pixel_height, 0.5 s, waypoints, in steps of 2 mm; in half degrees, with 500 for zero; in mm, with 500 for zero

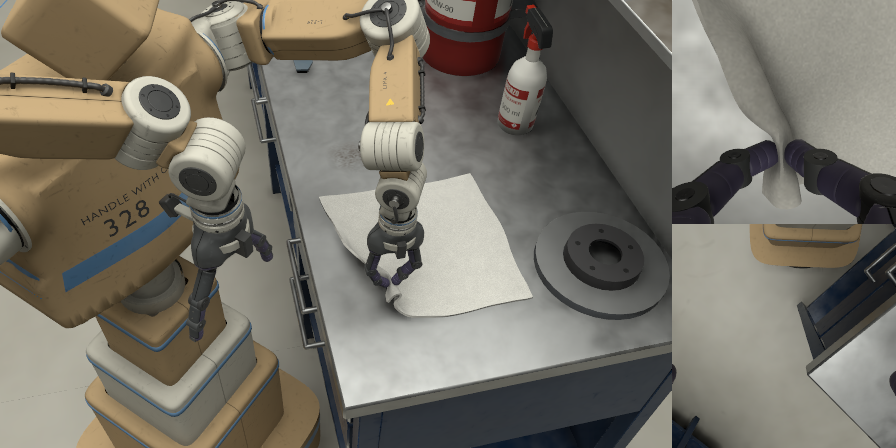R -134 724 514, 0 100 0, 54 0 84, 126, tips 0 -74 146, 0 74 147. L 97 945 694, 0 100 -1, 98 0 21, 2, tips 0 8 146, 0 -10 147. Camera 1883, 0 76 66, 100 0 0

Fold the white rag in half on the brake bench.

R232289579500500500500i500500500 L434248501500500500499t500484492i500527486
